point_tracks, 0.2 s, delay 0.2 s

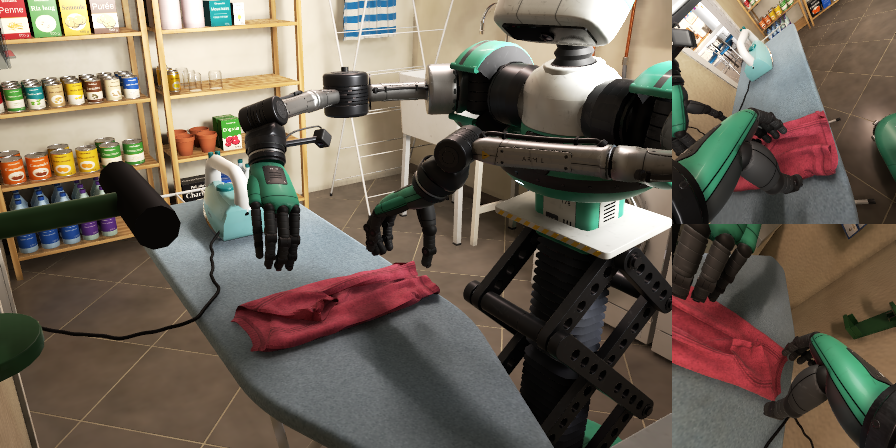R -93 42 965, -13 95 30, 36 32 -87, 77, tips 15 1 125, 21 93 126, 4 93 125, -12 94 122, -27 93 108. L 114 45 990, 3 92 39, 71 25 -66, 67, tips 15 -6 124, 21 -88 125, 4 -88 125, -13 -88 122, -27 -87 110. Base. Camera 1388, -2 -92 -38
0: (284.7, 176.3, 0.929)
1: (268.3, 238.8, 1.007)
2: (285.4, 261.0, 0.922)
3: (0.015, 0.001, 0.125)
4: (0.021, 0.093, 0.126)
5: (0.004, 0.093, 0.125)
6: (-0.012, 0.094, 0.122)
7: (-0.027, 0.093, 0.108)
10: (406.0, 180.8, 0.943)
11: (426.6, 258.4, 0.961)
12: (384.5, 243.3, 1.018)
13: (0.015, -0.006, 0.124)
14: (0.021, -0.088, 0.125)
15: (0.004, -0.088, 0.125)
16: (-0.013, -0.088, 0.122)
17: (-0.027, -0.087, 0.110)
base: (0.000, 0.000, 0.000)

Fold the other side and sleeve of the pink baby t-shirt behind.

0: (284.9, 196.1, 0.909)
1: (262.9, 258.5, 0.985)
2: (285.6, 283.7, 0.897)
3: (0.015, -0.002, 0.125)
4: (0.021, 0.096, 0.126)
5: (0.004, 0.096, 0.125)
6: (-0.012, 0.097, 0.122)
7: (-0.028, 0.097, 0.106)
10: (405.1, 186.7, 0.971)
11: (423.9, 262.9, 0.987)
12: (384.3, 245.6, 1.050)
13: (0.015, -0.004, 0.124)
14: (0.021, -0.089, 0.125)
15: (0.004, -0.089, 0.125)
16: (-0.013, -0.090, 0.122)
17: (-0.028, -0.092, 0.108)
